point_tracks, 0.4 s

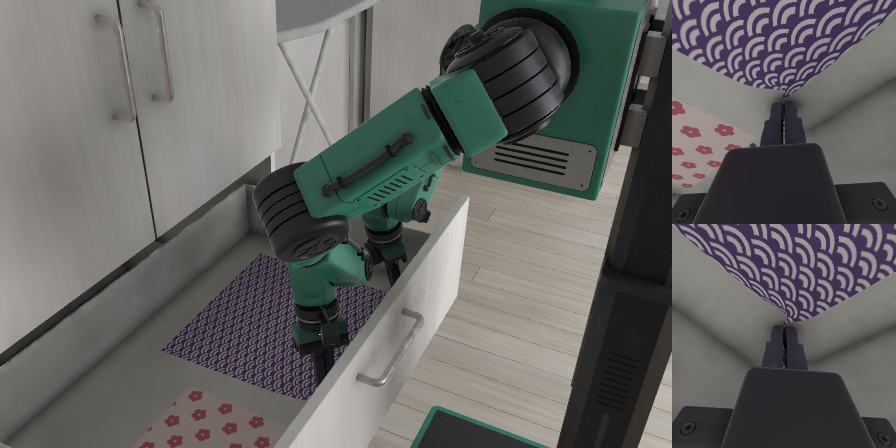R 121 134 1342, 20 78 59, -35 -50 79, 2. L -13 286 1098, 10 96 26, 94 -18 30, 2. Camera 1369, 0 -85 -53
0: (386.7, 244.1, 1.272)
1: (398.7, 293.9, 1.334)
2: (394.1, 287.5, 1.351)
10: (319.1, 332.0, 1.066)
11: (333.5, 398.4, 1.101)
12: (320.9, 401.9, 1.095)

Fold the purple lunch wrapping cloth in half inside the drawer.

0: (387.0, 244.5, 1.272)
1: (399.2, 294.5, 1.333)
2: (394.2, 287.6, 1.352)
10: (319.3, 332.6, 1.066)
11: (334.0, 398.9, 1.101)
12: (321.0, 402.5, 1.094)
